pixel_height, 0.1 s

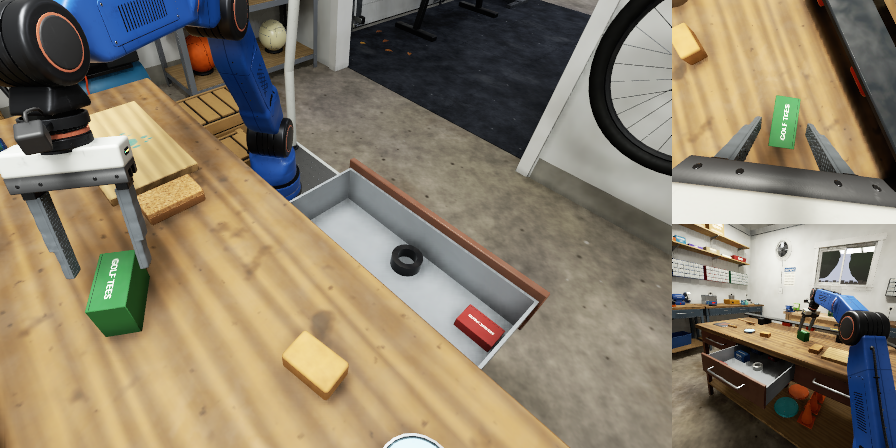R -297 436 324, 8 94 -33, -98 1 -22, 82. Camera 691, 3 73 68, 100 -4 0

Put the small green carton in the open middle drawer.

R113278227500501500500
